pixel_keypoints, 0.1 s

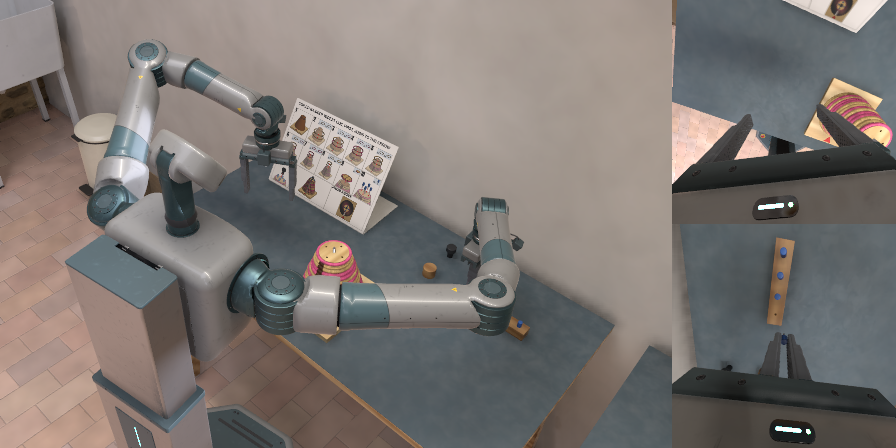R 378 162 1789, -3 74 67, -66 49 -57, 11. L -188 -92 1831, -4 74 67, 98 17 -13, 120. Base. Camera 1410, 4 -74 -67

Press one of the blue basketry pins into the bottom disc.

R616521486610566485606571488 L432399500
